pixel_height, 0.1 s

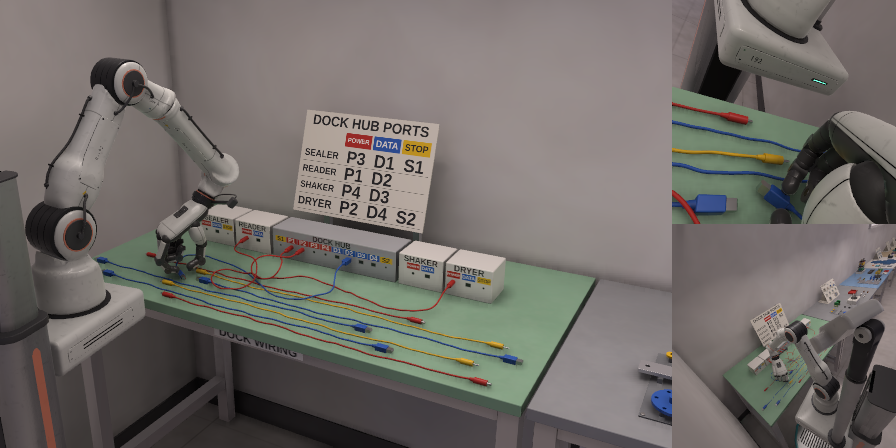R -422 818 1841, 0 100 -1, -86 0 -51, 7, tips 24 46 155, 25 86 155, 9 62 105, -14 57 94, -30 55 85. Base. Camera 831, 0 35 94, 100 1 0

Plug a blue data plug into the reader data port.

R180273008500500500501t501501500i499503502m500500500r500500500l500500500 B500500500
